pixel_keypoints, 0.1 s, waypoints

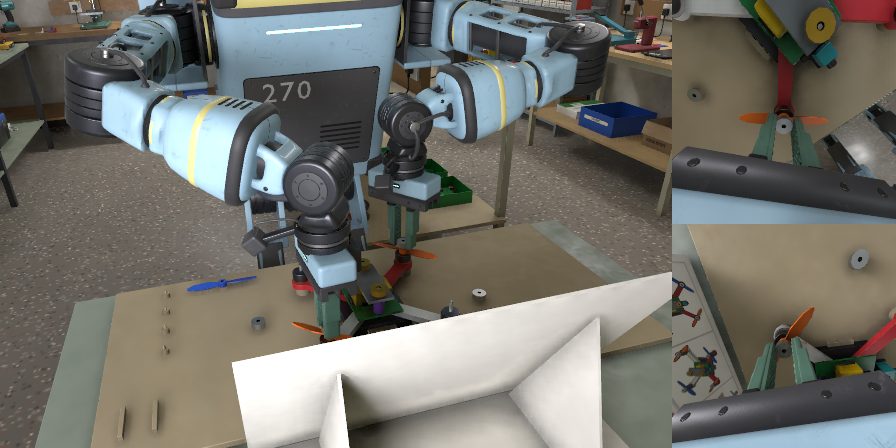R -11 132 726, 4 89 45, -33 -41 85, 21. L 114 25 922, 4 89 45, -76 -26 59, 20. Base. Camera 525, -4 -89 -45

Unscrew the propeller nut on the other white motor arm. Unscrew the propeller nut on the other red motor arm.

R485528500500650514482640487 L567422501557520489574520513 B500500500
